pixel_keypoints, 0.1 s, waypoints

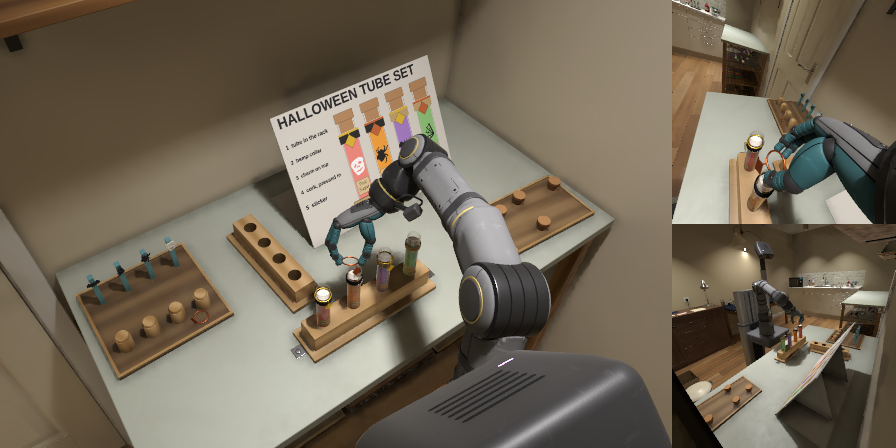R 24 60 983, -5 91 41, -99 -9 8, 26, tips 13 19 104, 20 58 106, 6 57 106. Base. Camera 960, 0 -67 -74

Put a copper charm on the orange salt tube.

R521456507526553506508550504t500504499i500497499m500497499 B500501500
